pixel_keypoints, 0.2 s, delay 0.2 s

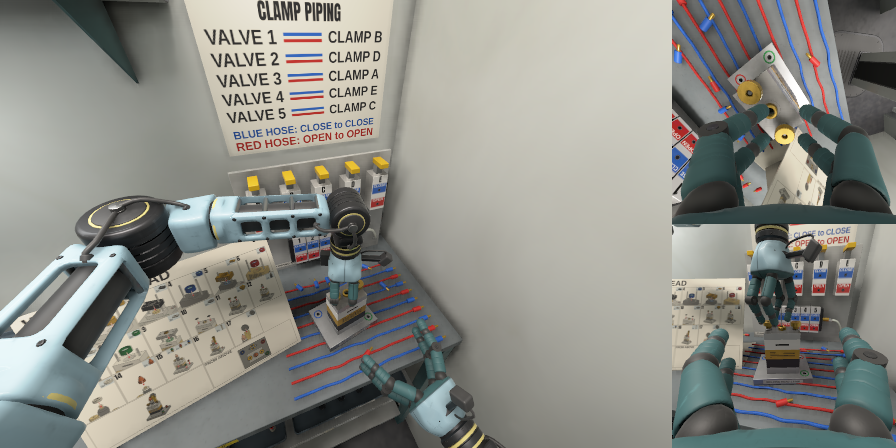R 112 233 447, -51 -59 63, 86 -32 40, 112, tips 19 -66 131, 19 66 131, -19 66 131, -19 -66 131. L 18 154 535, -1 78 62, -6 62 -78, 31, tips 19 23 131, 19 -23 131, -19 -24 131, -19 24 131. Base. Camera 1472, 0 -78 -62

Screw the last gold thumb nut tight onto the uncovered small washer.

R608785500530710500583656500t500500500i500500500m500500500r500500500 L503536525511598543495584504i500500500m500501500r500500500 B500500500
